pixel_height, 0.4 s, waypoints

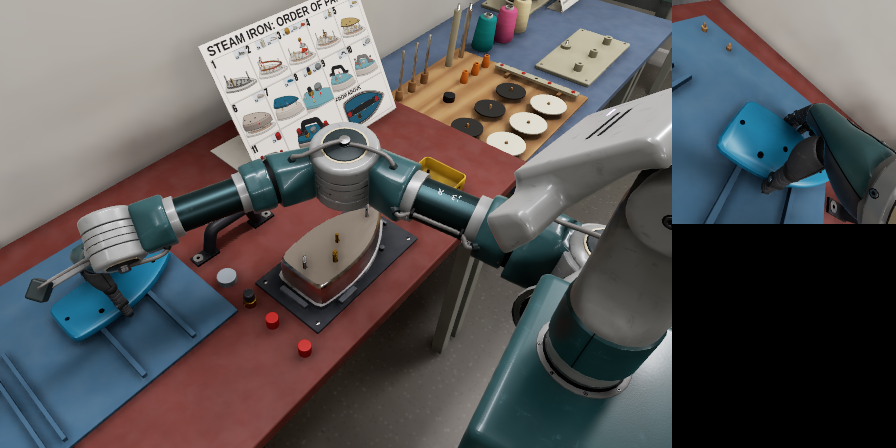R -375 678 491, 0 100 0, -75 0 67, 94, tips 15 -8 124, 21 102 125, 4 99 125, -12 97 121, -28 97 106. Base. Camera 707, 0 72 69, 100 0 0

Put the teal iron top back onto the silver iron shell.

R105286041500500500484t500521503i500488502m500494501r500497501l500499500 B500500500
